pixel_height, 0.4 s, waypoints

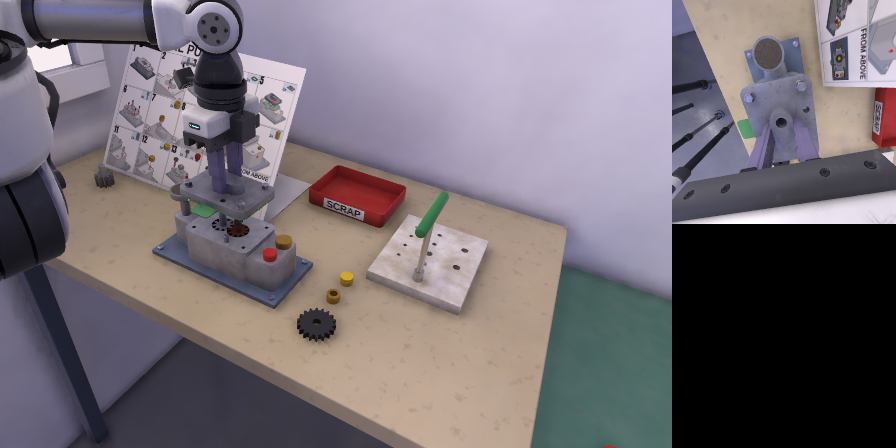R -139 358 602, 0 100 0, 46 0 89, 26. Base. Camera 517, 4 58 81, 100 -7 0

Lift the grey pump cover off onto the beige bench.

R225170176500500500474
